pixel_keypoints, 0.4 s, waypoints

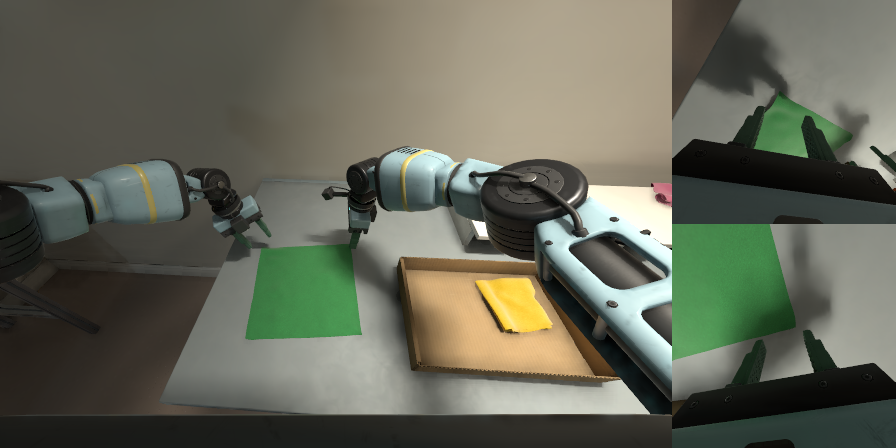R 48 35 685, -10 69 72, 0 -72 69, 53. L -223 41 680, 29 63 72, 86 -50 9, 52. Base. Head 0 46. Camera 578, 0 -70 -72

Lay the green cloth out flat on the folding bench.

R521467485516531482515499492 L400474483432502511410531471 B500500500
